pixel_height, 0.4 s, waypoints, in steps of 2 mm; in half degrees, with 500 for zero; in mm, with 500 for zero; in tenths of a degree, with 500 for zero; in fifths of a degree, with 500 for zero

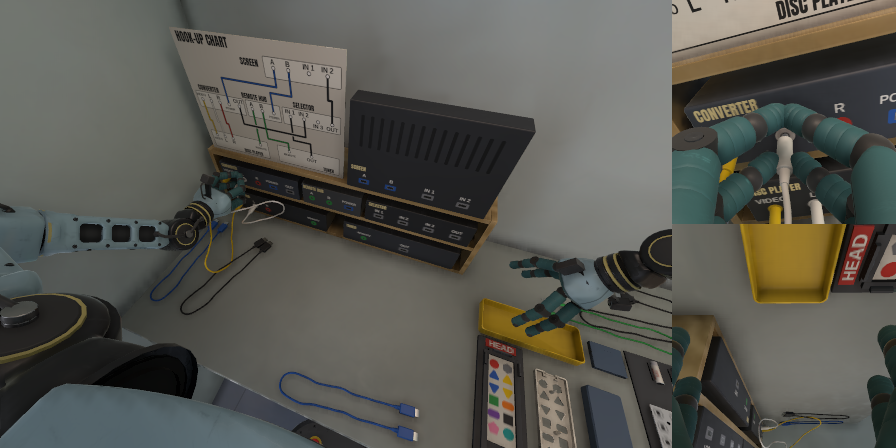R 375 507 255, -47 87 18, -36 0 -93, 112, tips 19 -66 131, 19 66 131, -19 66 131, -19 -66 131. L -263 476 567, 32 14 94, 91 24 -35, 0, tips 19 5 129, 19 -5 129, -19 -10 131, -19 11 131. Base. Head 26 49. Camera 1430, 0 75 66, 100 0 0

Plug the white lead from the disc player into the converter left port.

R523294461500500500500i500500500r500500500 L237179477500500500501t500479487i500532475m500537472r500462473 B500500500 E500500
